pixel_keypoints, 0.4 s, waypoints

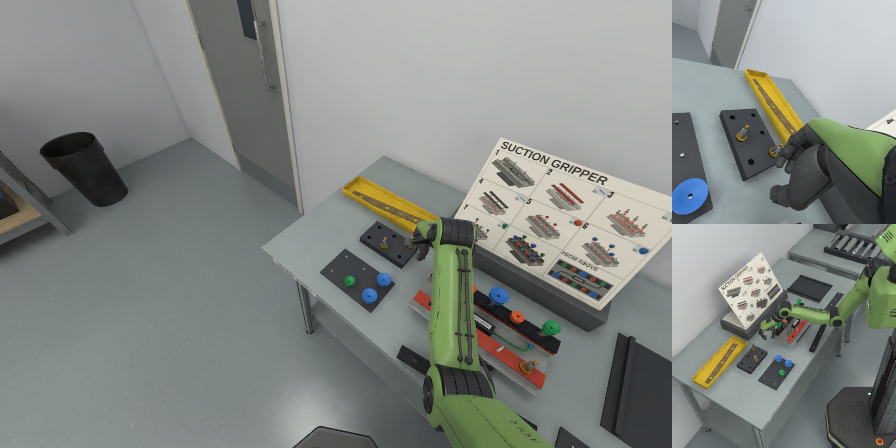R 233 76 771, 1 68 74, 12 -73 67, 23, tips 15 28 125, 24 66 125, 6 66 125, -10 40 66. Base. Camera 1598, 0 -67 -74

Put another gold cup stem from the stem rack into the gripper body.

R586469597577517593576504583t500500500r500500500 B500500500
